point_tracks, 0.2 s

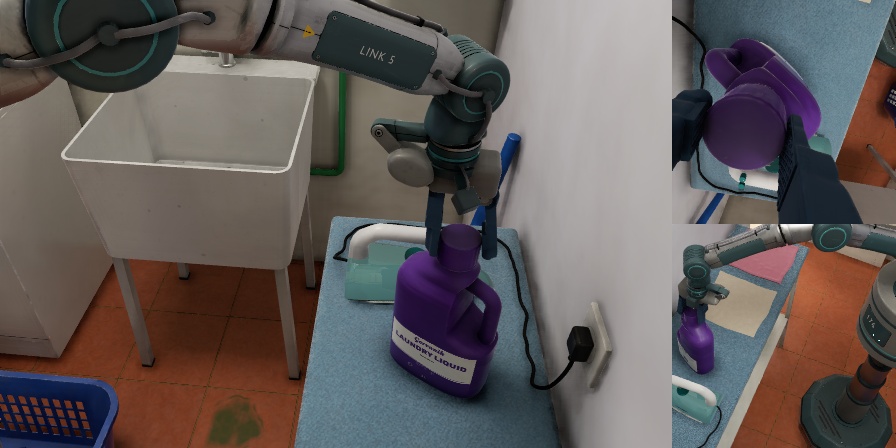R 142 27 805, 0 76 65, -98 -12 14, 58. Camera 808, 0 -76 -65
0: (448.5, 171.6, 0.727)
1: (466.1, 246.1, 0.799)
2: (409.1, 238.8, 0.810)

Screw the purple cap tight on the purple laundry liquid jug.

0: (446.4, 186.9, 0.749)
1: (452.7, 261.5, 0.819)
2: (408.1, 242.9, 0.841)
